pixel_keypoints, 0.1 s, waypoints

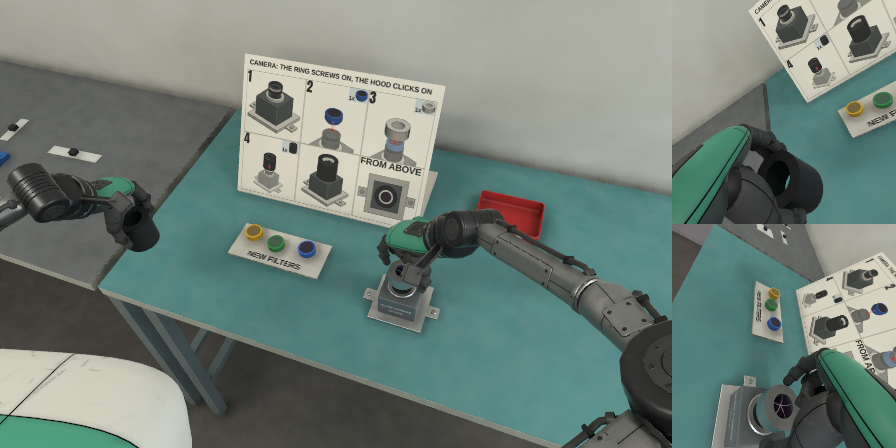R 116 83 878, 7 64 76, -68 -53 51, 44, tips 15 6 124, 15 86 126, 7 44 74, -10 40 66, -21 39 59. L -350 6 892, 6 64 76, -18 76 -62, 49, tips 15 -13 124, 24 -78 125, 6 -77 126, -10 -43 56, -22 -42 51. Camera 1636, -6 -64 -77

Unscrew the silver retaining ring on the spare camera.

R567504501575588500555554501t500500500i500501500m500499499r500499499l500500500 L273431500294521505306485495t504458488i497523495m501520494r500501500l501501501
